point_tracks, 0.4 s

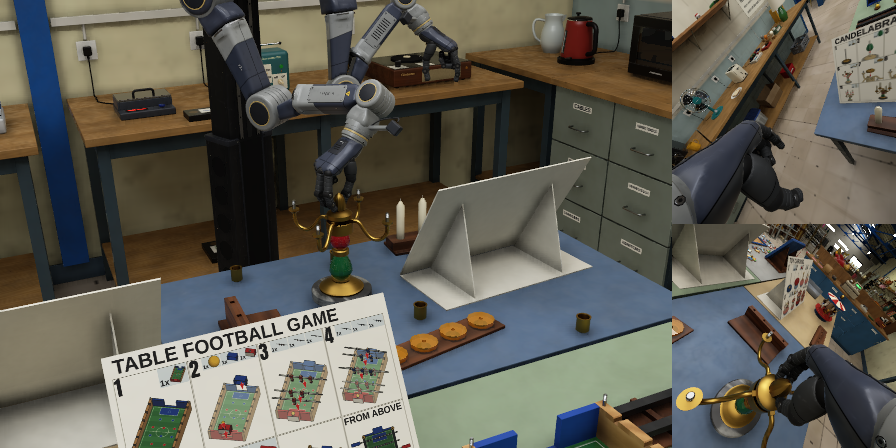R 5 -45 1617, 3 92 38, -82 24 -52, 16, tips 9 31 123, 25 64 125, 6 60 124, -10 42 56, -22 42 51. L 295 -410 2097, 3 92 38, -96 -8 28, 43, tips 15 -7 124, 15 -87 126, 6 -44 74, -10 -40 66, -21 -39 60. Base. Camera 811, -3 -92 -39
0: (335.7, 148.6, 1.571)
1: (343.9, 200.4, 1.626)
2: (330.3, 204.1, 1.608)
3: (0.009, 0.031, 0.123)
4: (0.025, 0.064, 0.125)
5: (0.006, 0.060, 0.124)
6: (-0.010, 0.042, 0.056)
7: (-0.022, 0.042, 0.051)
10: (441.9, 31.6, 2.051)
11: (429.8, 75.3, 2.106)
12: (452.3, 75.9, 2.088)
13: (0.015, -0.007, 0.124)
14: (0.015, -0.087, 0.126)
15: (0.006, -0.044, 0.074)
16: (-0.010, -0.040, 0.066)
17: (-0.021, -0.039, 0.060)
base: (0.000, 0.000, 0.000)

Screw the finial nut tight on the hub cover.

0: (335.9, 147.7, 1.568)
1: (344.2, 199.5, 1.624)
2: (330.3, 203.5, 1.604)
3: (0.009, 0.029, 0.123)
4: (0.024, 0.066, 0.125)
5: (0.005, 0.061, 0.124)
6: (-0.011, 0.042, 0.056)
10: (442.0, 31.7, 2.050)
11: (429.8, 75.3, 2.105)
12: (452.3, 76.0, 2.087)
